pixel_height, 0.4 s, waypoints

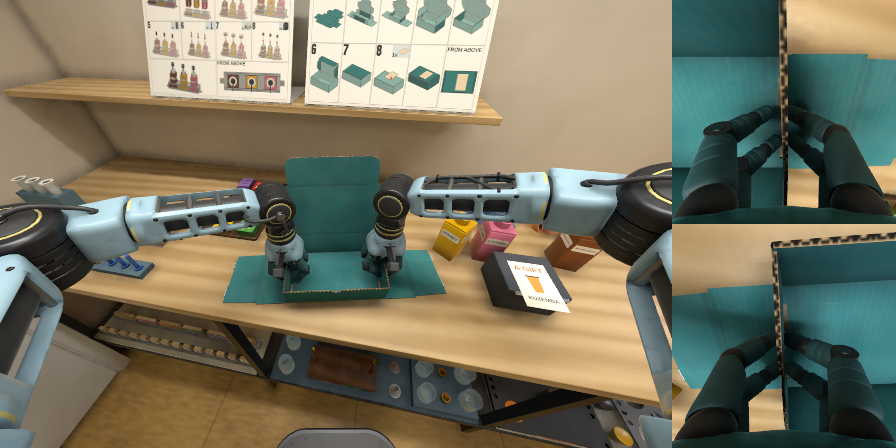R 111 467 336, 0 100 0, -100 0 0, 0, tips 18 -8 132, 19 6 125, -19 6 126, -19 -7 126. L -115 478 331, 0 100 0, -100 0 -4, 10, tips 19 8 131, 19 -18 131, -19 -9 131, -19 12 131. Base. Head 0 43. Camera 496, 0 68 73, 100 0 0

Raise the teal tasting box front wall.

R379268027500500500500t500509497i500492496m500485491r500516491 L290273013500500501490t500476486i500536479m500534476r500466478 B500500500
